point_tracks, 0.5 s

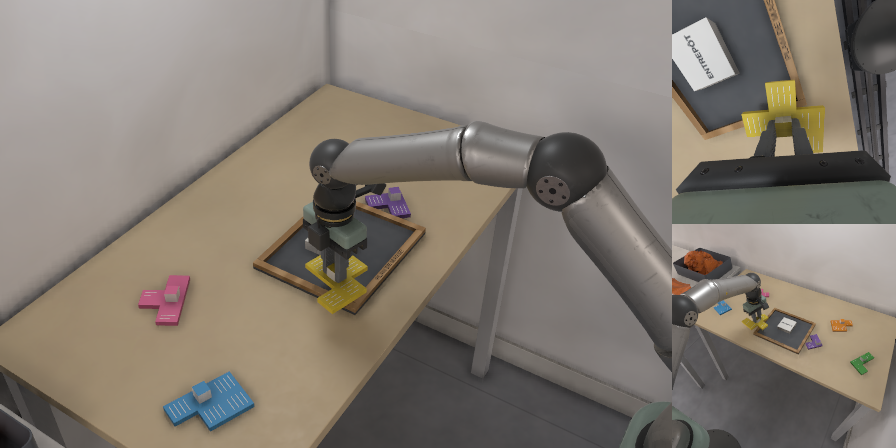R -2 80 1294, 0 78 63, 66 47 -58, 21. Base. Camera 965, -1 -78 -63
0: (333.5, 214.9, 1.219)
1: (325.9, 263.1, 1.306)
2: (341.5, 275.0, 1.283)
base: (0.000, 0.000, 0.000)

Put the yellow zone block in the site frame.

0: (345.8, 195.4, 1.262)
1: (345.1, 245.2, 1.345)
2: (346.0, 252.5, 1.330)
